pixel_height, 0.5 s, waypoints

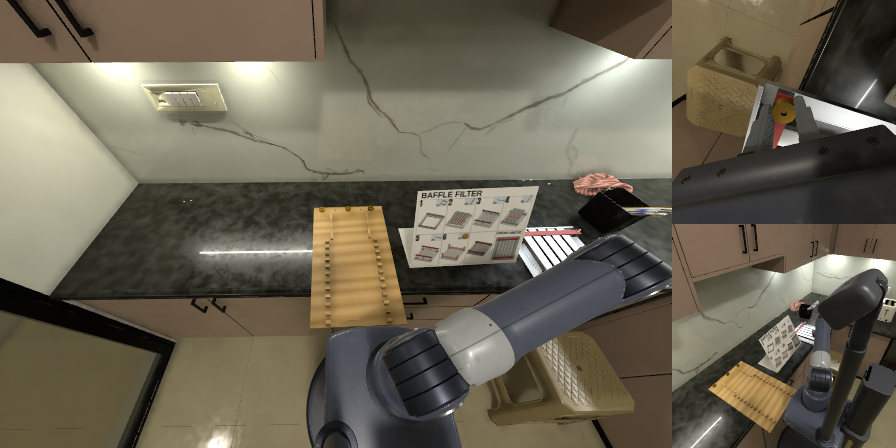R 745 733 291, 0 100 0, -61 0 79, 26. Base. Head 0 52. Camera 787, 0 78 62, 100 0 0

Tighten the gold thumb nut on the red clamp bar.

R557290056500501500515 B500500500 E500500
